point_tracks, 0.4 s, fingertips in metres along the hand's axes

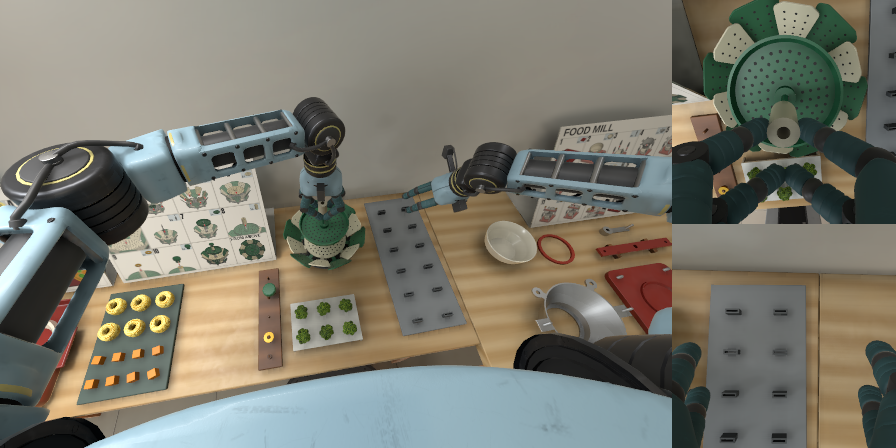R 248 -65 666, -8 14 99, 98 -16 10, 112, tips 18 -66 131, 19 65 131, -19 65 132, -19 -65 131. L -30 -33 596, -1 55 83, 100 -2 2, 15, tips 19 15 131, 19 -16 131, -19 -6 128, -19 8 128. Base. Head -9 57. Camera 700, 0 -54 -84
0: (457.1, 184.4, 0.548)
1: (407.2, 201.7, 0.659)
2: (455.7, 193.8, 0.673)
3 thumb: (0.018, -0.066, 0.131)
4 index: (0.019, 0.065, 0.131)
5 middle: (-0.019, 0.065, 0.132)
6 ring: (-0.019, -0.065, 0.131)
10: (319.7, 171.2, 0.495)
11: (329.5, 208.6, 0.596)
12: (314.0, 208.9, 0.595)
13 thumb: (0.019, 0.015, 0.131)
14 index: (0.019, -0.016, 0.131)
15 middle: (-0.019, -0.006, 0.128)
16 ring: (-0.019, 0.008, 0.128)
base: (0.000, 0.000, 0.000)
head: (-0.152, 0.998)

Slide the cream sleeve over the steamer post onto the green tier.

0: (457.0, 184.4, 0.548)
1: (407.1, 201.7, 0.660)
2: (455.7, 193.8, 0.673)
4 index: (0.019, 0.066, 0.132)
5 middle: (-0.019, 0.066, 0.131)
6 ring: (-0.019, -0.066, 0.132)
10: (320.0, 174.6, 0.503)
11: (326.3, 211.1, 0.603)
12: (317.5, 211.2, 0.603)
13 thumb: (0.019, 0.008, 0.128)
14 index: (0.019, -0.004, 0.126)
15 middle: (-0.019, -0.003, 0.126)
16 ring: (-0.019, 0.005, 0.127)
head: (-0.150, 0.998)
